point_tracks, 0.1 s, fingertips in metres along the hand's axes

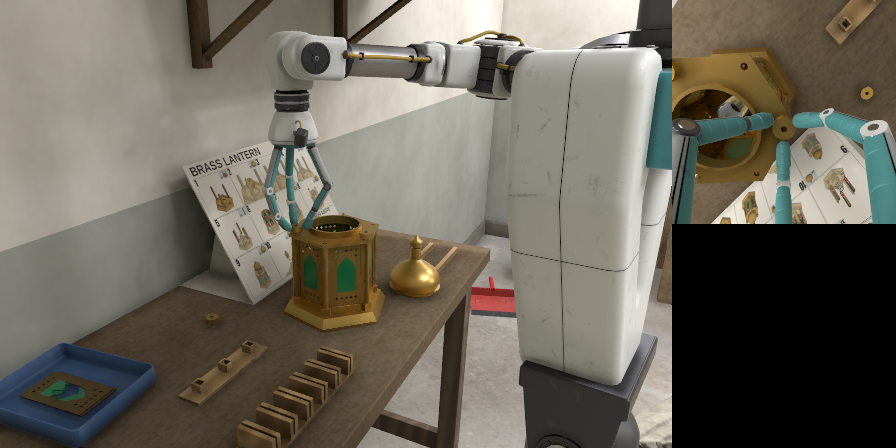R -73 -2 990, 0 94 33, -96 -9 26, 25, tips 0 -19 199, 15 9 199, -18 10 199. Base. Camera 511, -1 -94 -33
0: (292.6, 157.0, 0.951)
1: (306.4, 223.1, 0.984)
2: (283.1, 220.9, 0.996)
3 thumb: (0.000, -0.019, 0.199)
4 index: (0.015, 0.009, 0.199)
5 middle: (-0.018, 0.010, 0.199)
base: (0.000, 0.000, 0.000)

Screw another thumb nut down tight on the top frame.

0: (292.5, 157.1, 0.951)
1: (306.0, 220.4, 0.999)
2: (283.2, 223.5, 0.984)
4 index: (0.013, 0.007, 0.199)
5 middle: (-0.018, 0.009, 0.199)
